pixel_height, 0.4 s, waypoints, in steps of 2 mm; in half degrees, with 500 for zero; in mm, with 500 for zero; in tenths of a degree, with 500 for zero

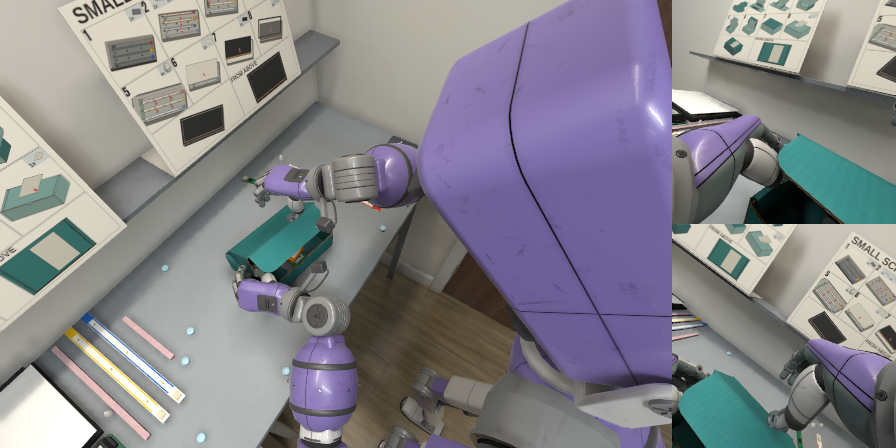R -118 569 420, -28 95 12, -86 -31 42, 48, tips 15 15 124, 21 78 125, 4 78 126, -13 79 121. L -181 678 330, -36 57 74, 93 23 28, 0, tips 20 -41 124, 22 -60 127, 4 -51 125, -12 -52 121. Base. Camera 1620, 0 83 56, 100 0 0

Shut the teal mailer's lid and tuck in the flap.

R274210525501499499501t500500500i500500500m500500500r500500500 L250271470500500500500t497493498i499506498m500503498r500499500 B500500500
